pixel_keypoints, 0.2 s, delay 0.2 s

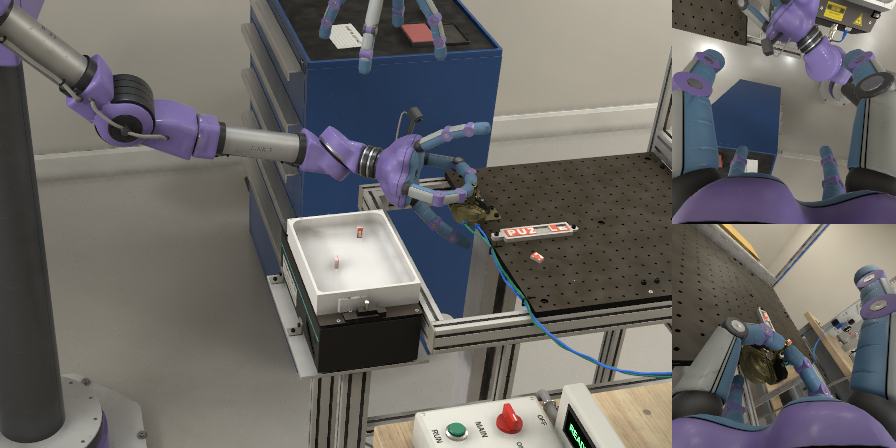R 249 -66 1978, 94 24 -25, -35 50 -79, 5, tips 0 -12 162, 121 0 174, 0 13 163, -121 0 174. L 85 -337 2017, -5 83 55, -31 51 -80, 195, tips 0 110 179, 110 0 179, 0 -110 179, -110 0 179. Camera 1105, 5 -83 -55

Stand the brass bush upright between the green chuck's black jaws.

R573423501638442500634450502t500502498i501500500m500496497r499500500 L550139500
